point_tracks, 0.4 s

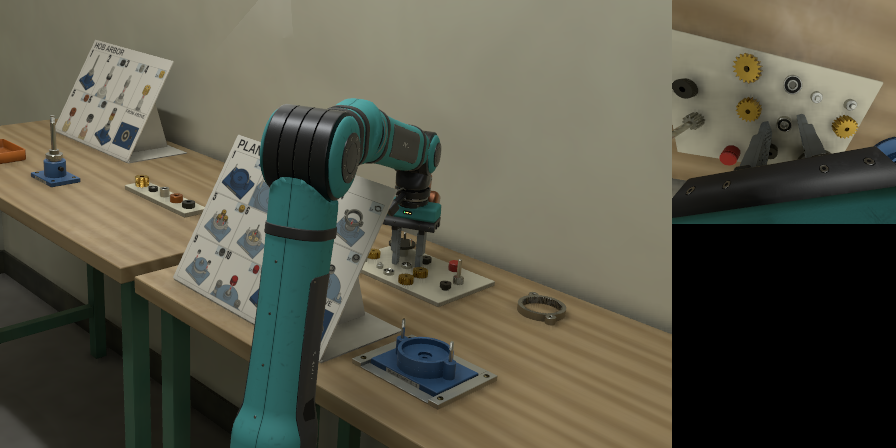R 143 71 1835, -5 94 33, -93 -16 32, 36. Base. Camera 696, 5 -94 -33
0: (410.6, 201.7, 1.795)
1: (419.8, 261.0, 1.826)
2: (392.8, 256.1, 1.844)
base: (0.000, 0.000, 0.000)

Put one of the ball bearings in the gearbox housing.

0: (410.7, 202.1, 1.795)
1: (414.3, 260.4, 1.830)
2: (398.3, 257.5, 1.841)
